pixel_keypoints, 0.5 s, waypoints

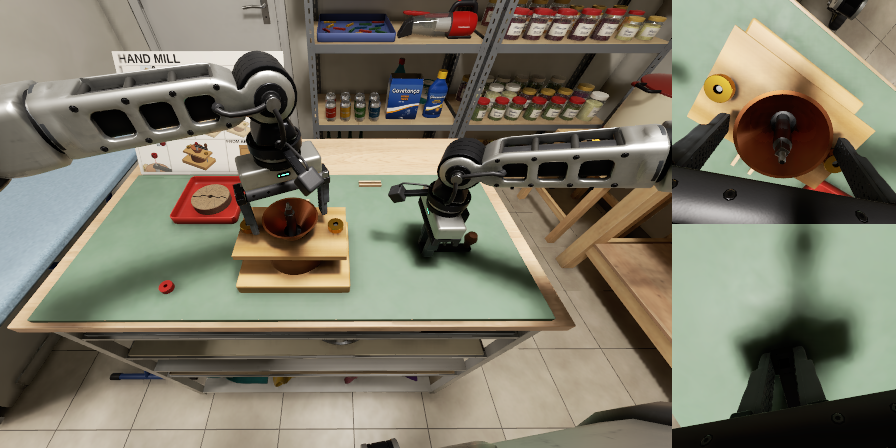R 190 46 554, 0 65 76, -1 -76 65, 21. L -79 -13 449, 0 66 75, -92 29 -25, 110. Base. Head -8 49. Camera 474, 0 -65 -76

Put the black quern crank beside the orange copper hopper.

R606470498591540505587521493 L425351388402482392478436431 E500500
